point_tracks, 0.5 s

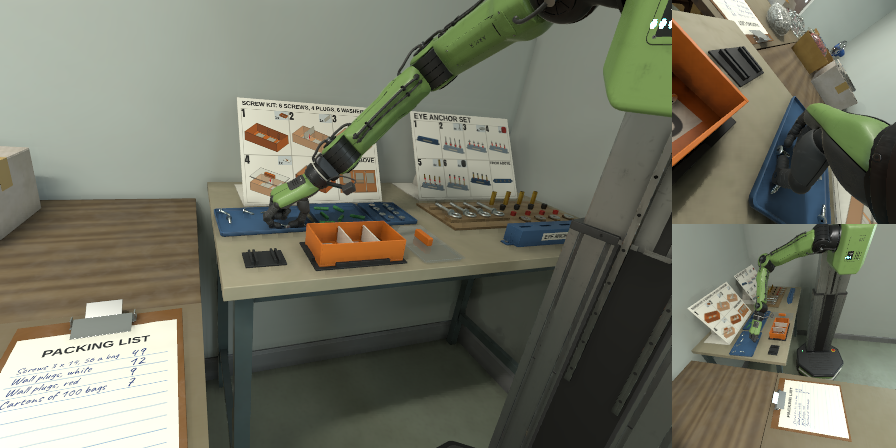R -125 10 886, -24 78 58, -91 3 -41, 7, tips 18 31 106, 18 63 108, 7 43 74, -10 40 66. Base. Camera 1156, 11 -92 -37
0: (291.2, 184.9, 0.816)
1: (288.1, 226.9, 0.892)
2: (277.0, 227.2, 0.880)
3: (0.018, 0.031, 0.106)
4: (0.018, 0.063, 0.108)
5: (0.007, 0.043, 0.074)
6: (-0.010, 0.040, 0.066)
base: (0.000, 0.000, 0.000)

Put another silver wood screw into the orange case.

0: (291.2, 185.3, 0.816)
1: (286.6, 227.3, 0.889)
2: (278.4, 227.6, 0.881)
3: (0.018, 0.035, 0.106)
4: (0.019, 0.058, 0.108)
5: (0.006, 0.043, 0.073)
